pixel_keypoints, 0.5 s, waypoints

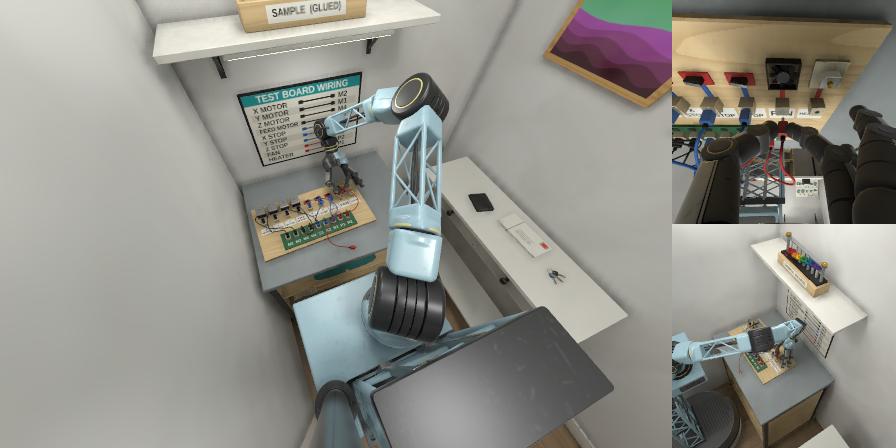R 26 -171 1083, 25 87 43, 92 -35 17, 6, tips 0 -19 175, 30 94 177, 0 11 177, -30 94 176. Base. Camera 900, 0 -54 -84

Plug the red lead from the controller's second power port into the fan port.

R498413505503448506505448504t500507497i500499500m500490496r500499501 B500500500
